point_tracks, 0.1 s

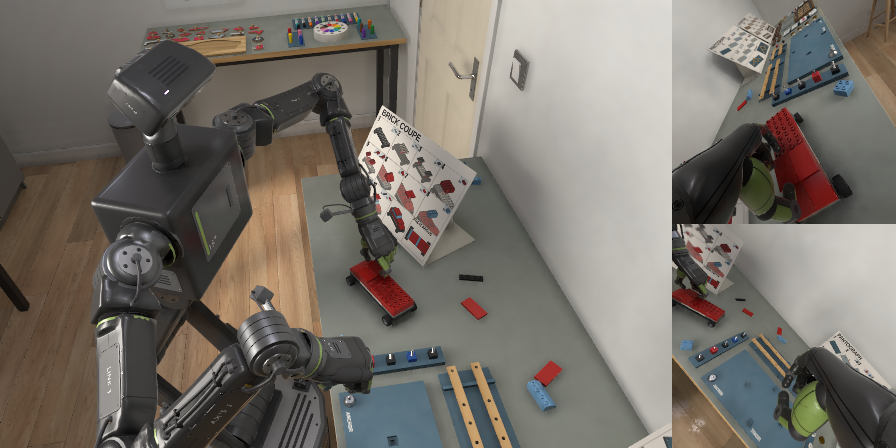R 13 252 814, 5 73 68, 91 -30 27, 0, tips 17 37 106, 18 57 108, 6 43 74, -10 40 66, -22 39 60. L 103 117 1336, 6 75 66, -54 -53 65, 29, tips 16 -16 107, 16 -78 108, 7 -43 74, -10 -41 64, -22 -40 57. Base. Camera 1061, -5 -74 -68
0: (340.0, 337.2, 0.732)
1: (337.3, 383.2, 0.811)
2: (348.7, 378.3, 0.816)
3: (0.017, 0.037, 0.106)
4: (0.018, 0.057, 0.108)
5: (0.006, 0.043, 0.074)
6: (-0.010, 0.040, 0.066)
7: (-0.022, 0.039, 0.060)
10: (374.0, 234.0, 1.256)
11: (368.9, 262.0, 1.352)
12: (380.0, 273.1, 1.320)
13: (0.016, -0.016, 0.107)
14: (0.016, -0.078, 0.108)
15: (0.007, -0.043, 0.074)
16: (-0.010, -0.041, 0.064)
17: (-0.022, -0.040, 0.057)
base: (0.000, 0.000, 0.000)

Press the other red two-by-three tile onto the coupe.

0: (340.1, 337.2, 0.732)
1: (337.2, 383.2, 0.811)
2: (348.7, 378.3, 0.816)
3: (0.018, 0.036, 0.107)
5: (0.006, 0.043, 0.075)
7: (-0.021, 0.039, 0.059)
10: (374.0, 234.0, 1.256)
11: (369.2, 262.3, 1.351)
12: (379.7, 272.9, 1.321)
13: (0.016, -0.019, 0.107)
14: (0.016, -0.075, 0.108)
15: (0.007, -0.044, 0.074)
16: (-0.010, -0.040, 0.065)
17: (-0.022, -0.040, 0.058)
